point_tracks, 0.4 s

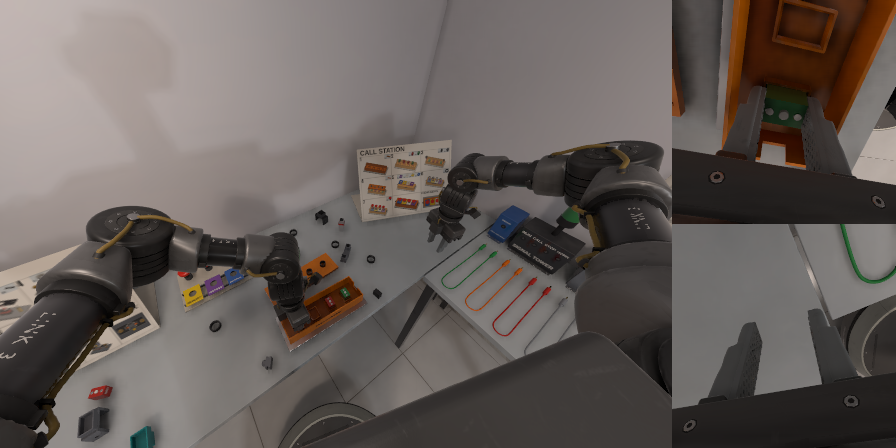R 342 68 786, 0 70 71, 37 66 -65, 38. L -113 279 663, -1 71 71, 52 61 -60, 29. Base. Camera 1455, 0 -70 -71
0: (446.6, 217.9, 0.700)
1: (429.2, 237.0, 0.805)
2: (440.3, 249.1, 0.767)
10: (290.6, 299.9, 0.578)
11: (299.7, 326.7, 0.648)
12: (292.6, 312.2, 0.678)
base: (0.000, 0.000, 0.000)

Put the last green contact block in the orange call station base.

10: (290.7, 300.2, 0.579)
11: (297.6, 322.5, 0.658)
12: (294.7, 316.6, 0.670)
base: (0.000, 0.000, 0.001)
